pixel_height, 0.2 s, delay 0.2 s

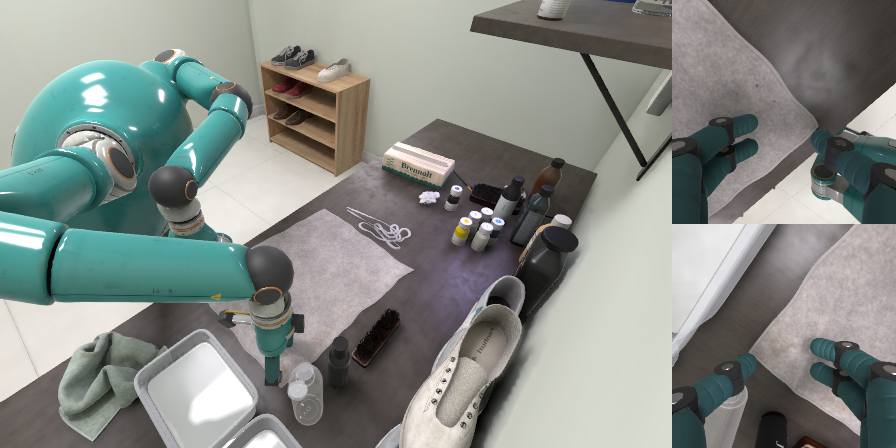R -86 556 248, -2 100 0, 2 0 100, 44, tips 0 -31 145, 12 30 147, -12 30 147. L -265 560 430, -1 100 0, -100 -1 3, 44, tips 0 31 145, 12 -30 147, -12 -30 147. Camera 598, 2 68 73, 100 -2 0

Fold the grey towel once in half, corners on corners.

R281362016500500500501t500500500i500500500m500500500 L210280013500500500501t500500500i500501500m500501500
